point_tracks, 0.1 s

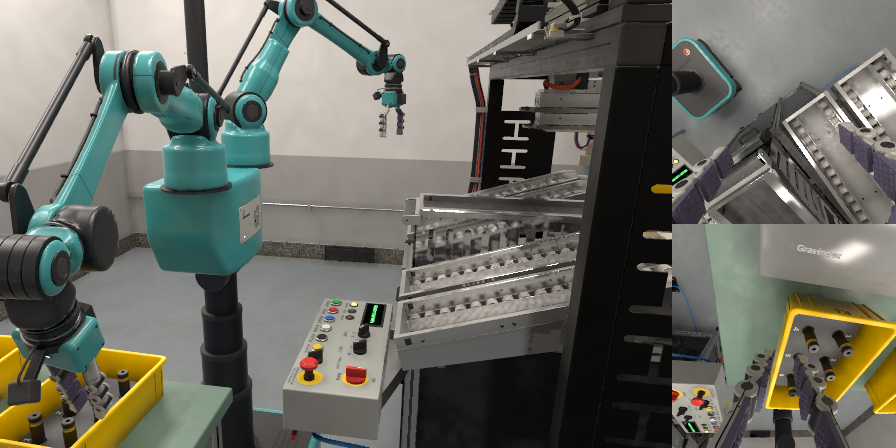R -340 243 684, -6 78 63, -97 -20 15, 26. L 206 -327 1854, -1 96 26, 57 -21 79, 116. Camera 1404, 1 -96 -27
0: (62.7, 345.6, 0.609)
1: (102.4, 404.0, 0.681)
2: (72.9, 395.7, 0.688)
10: (391.7, 101.8, 1.823)
11: (399.0, 133.7, 1.908)
12: (381.4, 136.4, 1.801)

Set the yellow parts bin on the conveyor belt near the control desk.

0: (68.9, 345.0, 0.620)
1: (107.4, 402.6, 0.692)
2: (78.2, 394.4, 0.699)
10: (391.7, 101.8, 1.823)
11: (399.0, 133.7, 1.908)
12: (381.4, 136.4, 1.800)
